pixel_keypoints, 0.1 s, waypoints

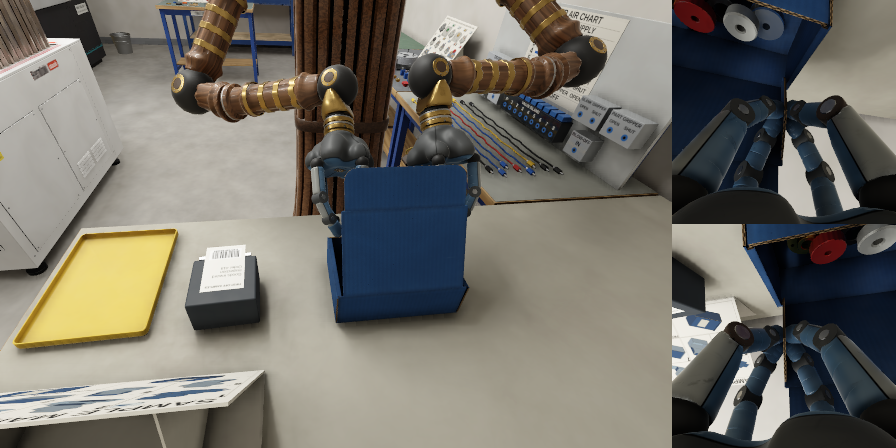R 11 6 598, 3 99 -16, 67 -13 -73, 3, tips 0 -11 178, 11 1 179, 1 12 179, -11 0 177. L 218 -6 620, 13 99 -1, 40 -4 92, 4, tips 0 13 178, 11 0 178, 1 -11 179, -11 1 177. Base. Camera 549, 6 -76 -64

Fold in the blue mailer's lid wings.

R497429578499512536505508546t501519488i472496481m499470479r523503484 L593416583608499536606496547t500482489i472499481m498528481r525496482 B499500500
